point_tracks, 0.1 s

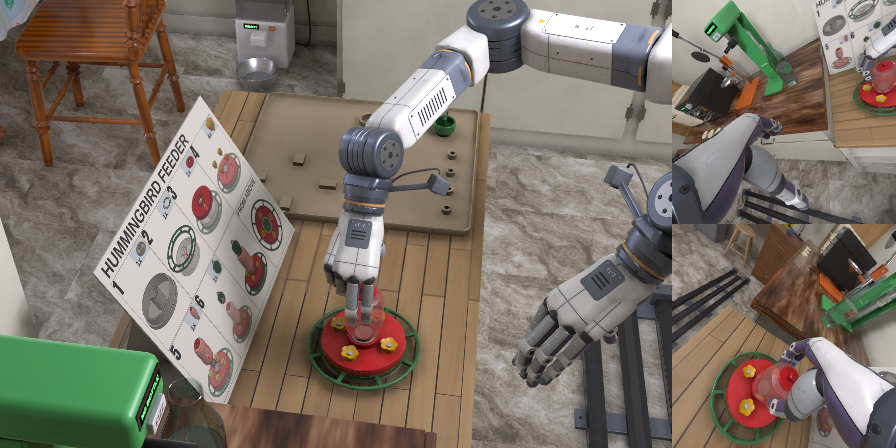R 42 114 1366, 0 75 67, -22 65 -73, 50, tips 16 13 124, 24 78 125, 6 79 125, -10 42 56, -22 41 51. L 270 146 1087, 0 75 66, 94 -23 26, 96, tips 15 12 123, 21 -106 124, 4 -106 125, -13 -107 122, -28 -104 102. Base. Camera 1099, 0 -75 -66
0: (364.9, 240.7, 1.286)
1: (367.9, 284.0, 1.392)
2: (358.5, 317.9, 1.341)
3: (0.016, 0.013, 0.124)
4: (0.024, 0.078, 0.125)
5: (0.006, 0.079, 0.125)
6: (-0.010, 0.042, 0.056)
7: (-0.022, 0.041, 0.051)
10: (584.5, 274.2, 1.007)
11: (608.7, 334.8, 1.102)
12: (522.1, 360.8, 1.071)
13: (0.015, 0.012, 0.123)
14: (0.021, -0.106, 0.124)
15: (0.004, -0.106, 0.125)
16: (-0.013, -0.107, 0.122)
17: (-0.028, -0.104, 0.102)
base: (0.000, 0.000, 0.000)

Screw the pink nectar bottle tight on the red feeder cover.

0: (364.5, 244.9, 1.293)
1: (372.8, 292.6, 1.391)
2: (351.2, 314.5, 1.358)
3: (0.017, 0.040, 0.119)
4: (0.022, 0.066, 0.123)
5: (0.006, 0.067, 0.122)
6: (-0.010, 0.042, 0.057)
7: (-0.021, 0.041, 0.051)
10: (581.7, 274.4, 1.008)
11: (606.5, 334.9, 1.102)
12: (519.8, 361.1, 1.072)
